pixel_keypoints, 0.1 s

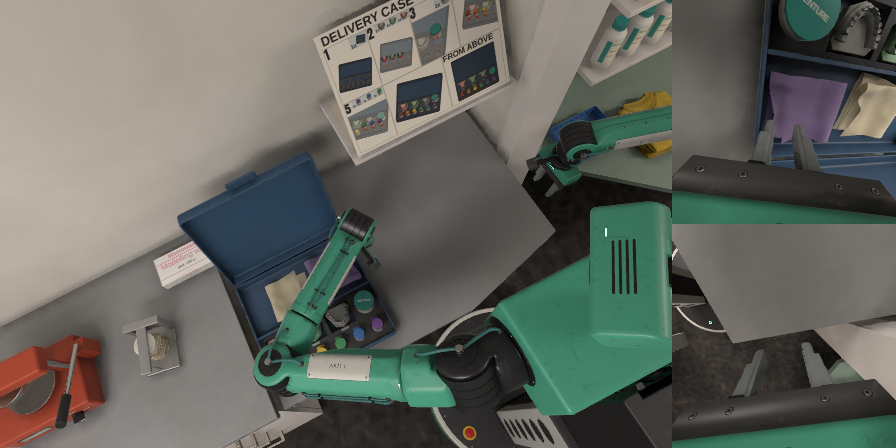R 574 -109 1329, 1 43 90, -43 -81 39, 45. L 29 89 1352, -10 40 91, -90 35 -26, 23. Base. Camera 1365, -14 -37 -92

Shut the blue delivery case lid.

R723404500 L512522487501550489515542488 B500500500
